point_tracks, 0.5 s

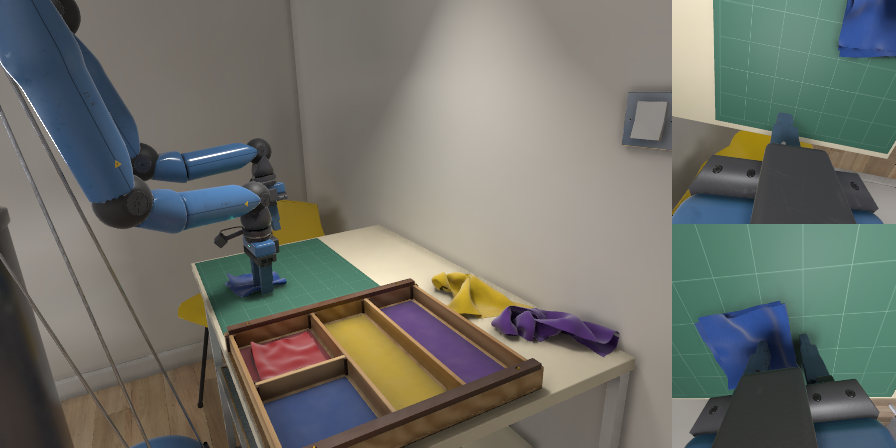R -181 148 1131, 4 94 35, 50 29 -82, 44. L -178 5 1351, 20 96 20, -90 26 -34, 0. Base. Camera 1286, -7 -95 -31
0: (257.3, 237.9, 1.088)
1: (257.4, 277.6, 1.157)
2: (266.8, 287.7, 1.104)
10: (265.7, 185.4, 1.327)
11: (271.8, 225.7, 1.348)
12: (278.2, 223.9, 1.355)
base: (0.000, 0.000, 0.000)

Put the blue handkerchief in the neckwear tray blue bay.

0: (257.3, 240.0, 1.089)
1: (257.4, 279.5, 1.158)
2: (266.8, 289.7, 1.105)
10: (265.6, 185.4, 1.327)
11: (271.8, 225.7, 1.348)
12: (278.1, 224.0, 1.355)
